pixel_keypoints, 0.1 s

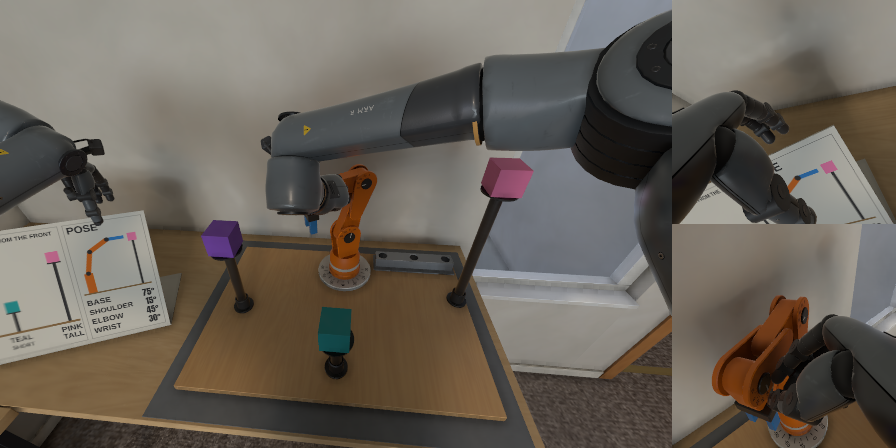R -44 -52 597, -36 23 91, 86 -30 42, 6, tips 17 36 124, 25 59 125, 6 57 124, -13 40 67. L -510 -38 594, 0 81 59, 48 52 -71, 82, tips 16 3 124, 28 -96 125, 6 -96 125, -13 -40 66. Base. Head 1 36. Camera 620, 0 -81 -59

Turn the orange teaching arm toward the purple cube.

R499435489476468493483464489t500500500i499494499m500500500r500501500 L232393500262489504267458496t500499500i500500500m500500500r500500500 B500500500 E500500
